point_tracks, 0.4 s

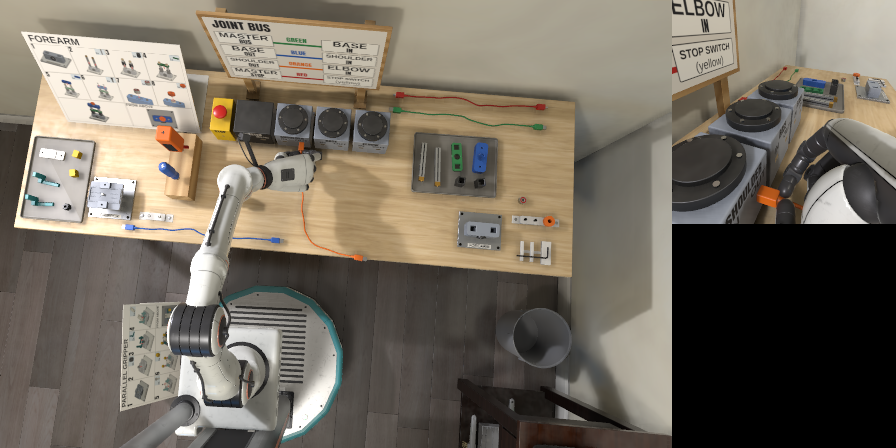R -105 -214 1414, 8 -39 92, 100 5 -6, 0, tips 22 56 153, 27 80 158, 9 63 89, -14 60 80, -31 59 73. Base. Camera 2205, 0 -14 -99
0: (294.4, 163.3, 1.304)
1: (297.4, 152.5, 1.414)
2: (303.9, 152.8, 1.413)
3: (0.022, 0.056, 0.153)
4: (0.027, 0.080, 0.158)
5: (0.009, 0.063, 0.089)
6: (-0.014, 0.060, 0.080)
7: (-0.031, 0.059, 0.073)
base: (0.000, 0.000, 0.000)

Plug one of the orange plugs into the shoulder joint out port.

0: (294.2, 163.1, 1.303)
1: (297.0, 152.3, 1.414)
2: (303.5, 152.5, 1.413)
3: (0.026, 0.064, 0.149)
4: (0.029, 0.067, 0.150)
5: (0.009, 0.064, 0.091)
7: (-0.030, 0.059, 0.073)
